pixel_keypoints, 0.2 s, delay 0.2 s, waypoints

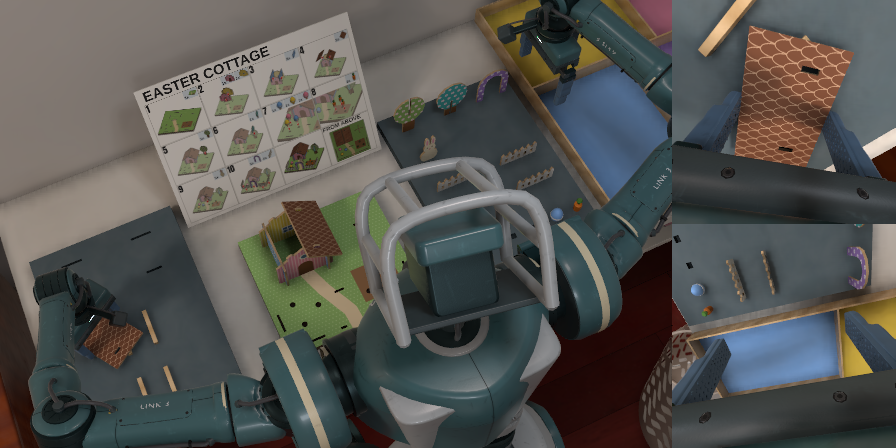R 370 -270 1680, 4 47 88, -41 -79 45, 110. L -426 198 1705, 12 44 89, -52 79 -32, 78. Base. Camera 1614, -4 -47 -88

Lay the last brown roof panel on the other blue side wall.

R715209500723314500686236500 L242621492251687493280627492 B500500500
